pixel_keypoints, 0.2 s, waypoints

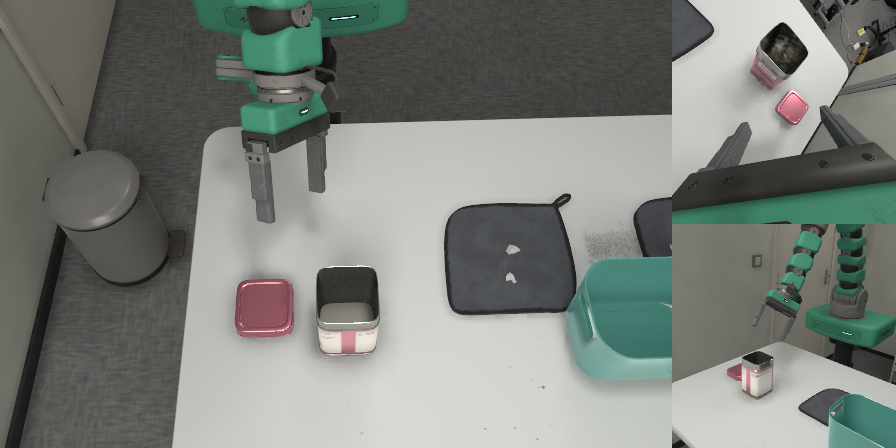R -53 -33 744, 4 91 41, -53 37 -77, 96. Camera 777, -1 -51 -86

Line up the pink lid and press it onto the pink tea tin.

R438338537481469505403498537
